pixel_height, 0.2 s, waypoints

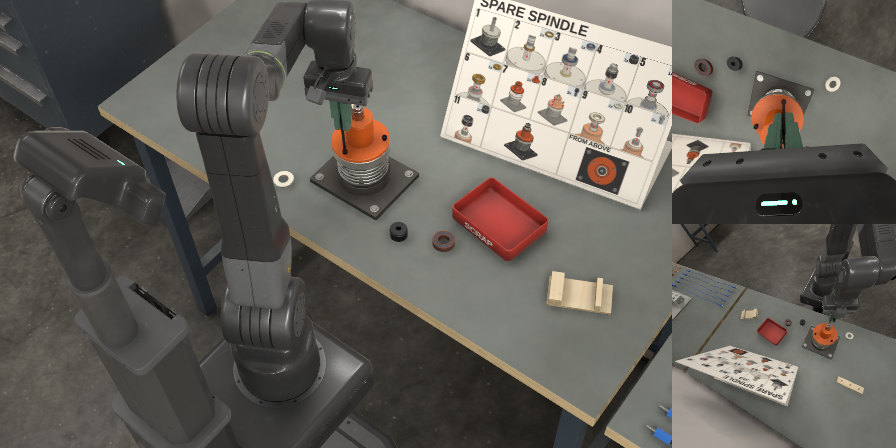R -87 1154 1148, 0 100 0, -95 0 30, 4. Base. Camera 1349, -7 78 62, 100 9 0

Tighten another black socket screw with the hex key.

R343123192500560500496 B500500500
